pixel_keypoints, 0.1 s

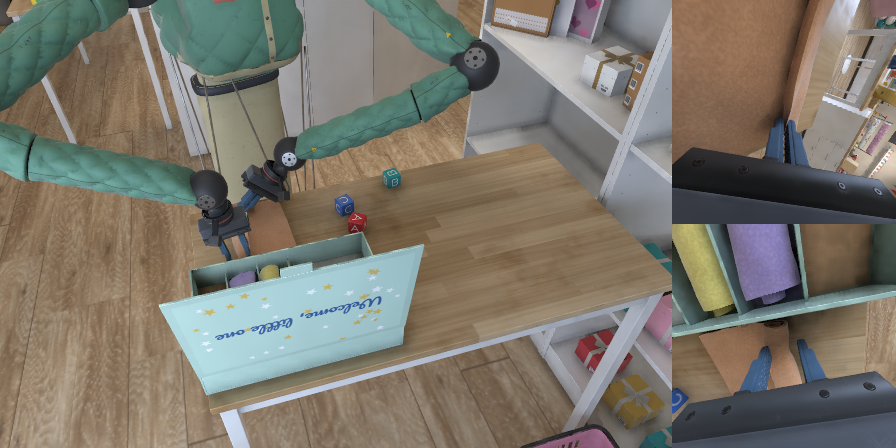R -241 69 1290, 18 69 70, -94 32 -7, 37. L -255 -44 1433, -66 66 36, -70 -37 -61, 4. Base. Camera 962, -4 -73 -68

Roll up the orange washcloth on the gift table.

R384496505413539505389551505 L433429500404473502409476499 B500500500
